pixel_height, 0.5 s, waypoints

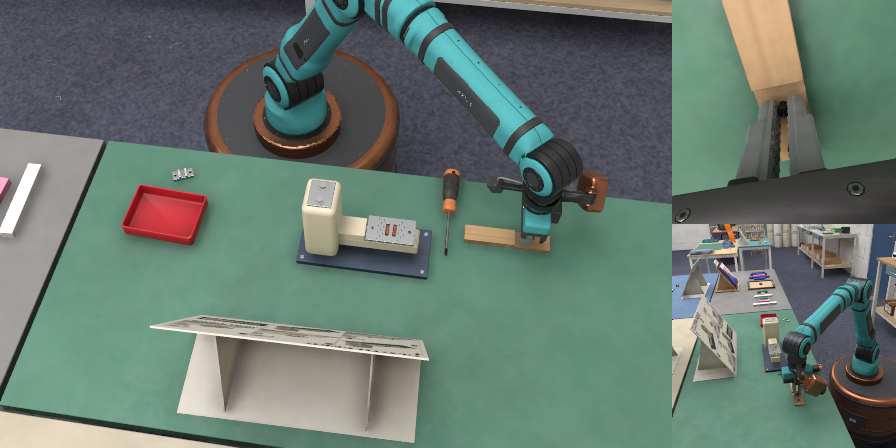R 354 1272 809, -1 100 0, 15 0 99, 8. Camera 1295, -2 83 55, 100 2 0

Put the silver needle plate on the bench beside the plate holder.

R526234029500500500514
